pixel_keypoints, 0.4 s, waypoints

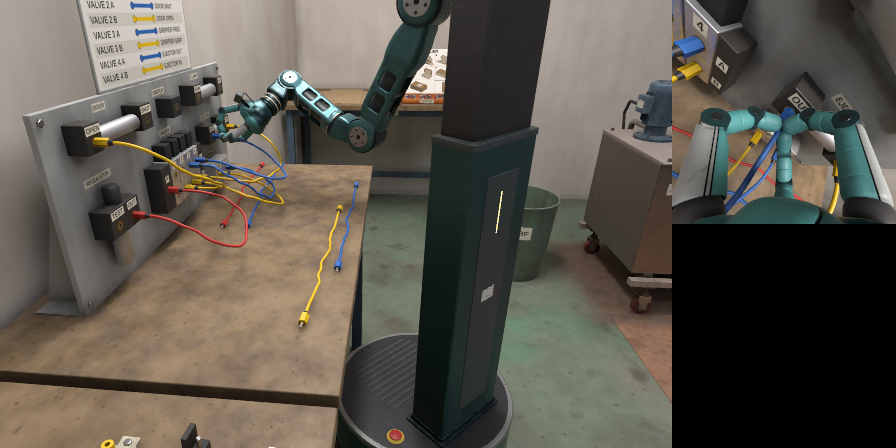R -323 -244 1278, -88 44 18, -13 -59 80, 5, tips 0 -12 134, 7 4 132, -11 7 135. Base. Camera 1290, -2 -91 -42

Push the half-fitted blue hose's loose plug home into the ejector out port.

R416334501379366503380362498t500506498i495497498m510494495 B500500500
